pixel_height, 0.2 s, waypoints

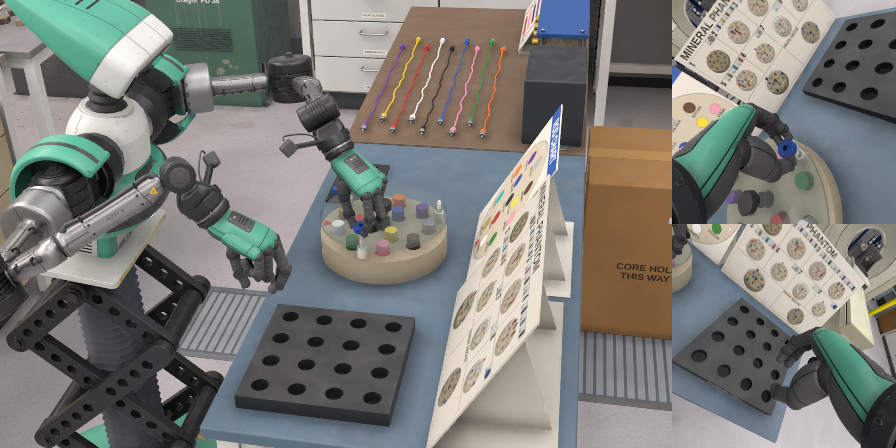R -166 859 1256, 0 100 0, 98 0 -19, 31, tips 15 24 124, 23 70 125, 6 70 125, -10 40 66, -22 39 59. L -2 923 1521, 0 100 0, -74 0 67, 20, tips 15 -30 124, 24 -65 125, 6 -65 125, -10 -43 56, -22 -42 51. Base. Camera 1039, -3 52 86, 100 5 0

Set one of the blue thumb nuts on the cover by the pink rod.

R258280181500500500499t500500500i500500500m500500500r500500500l500500500 L359226112500500500485t502486496i499508498m500507497r500501500l500500500 B500500500
